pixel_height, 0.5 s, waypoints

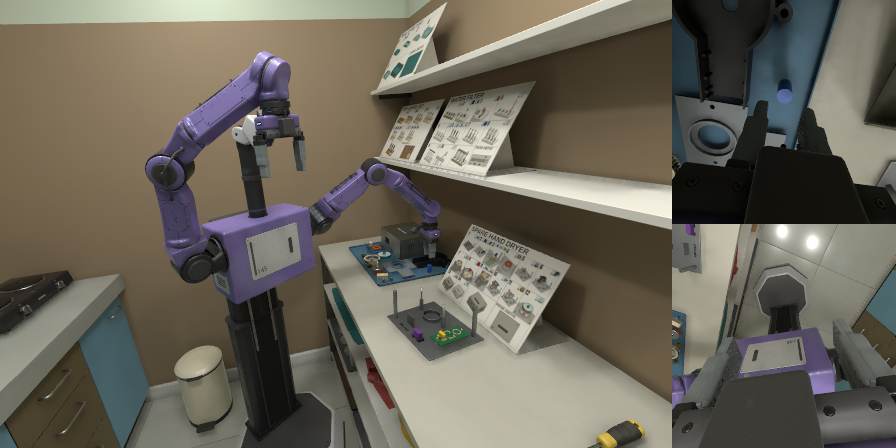R -134 84 743, 1 100 0, -71 0 -70, 94. L 384 584 1295, 0 100 0, 24 0 -97, 32. Base. Camera 682, -2 30 95, 100 8 0

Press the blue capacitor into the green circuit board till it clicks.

R283168598500500500500 L428264039500500500501 B500500500
